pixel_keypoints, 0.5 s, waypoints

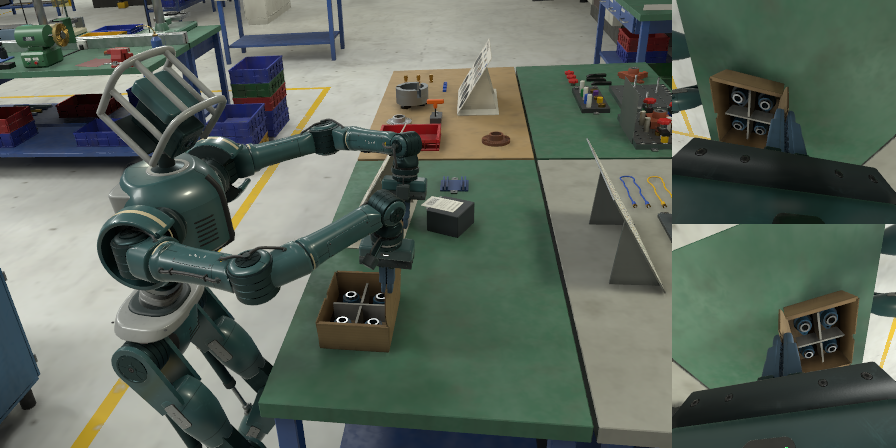R 113 137 1408, 6 81 58, -97 -9 22, 2. L 174 -2 1665, 0 94 34, 98 7 -19, 2. Base. Camera 986, -8 -88 -46

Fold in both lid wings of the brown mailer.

R545526501551591501544589502 L563430500566497502560497500 B500500500
